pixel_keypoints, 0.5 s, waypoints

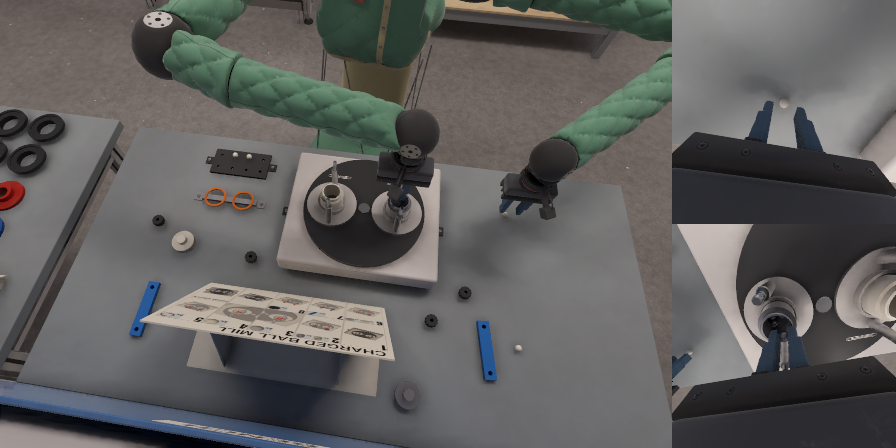R 142 -70 881, 0 45 89, -99 -13 6, 12. L 448 -39 982, 0 44 90, -99 -13 6, 30. Base. Camera 903, 0 -45 -89

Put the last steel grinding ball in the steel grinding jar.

R569407500571456499549451500 L695437501663474500683477500 B500500500
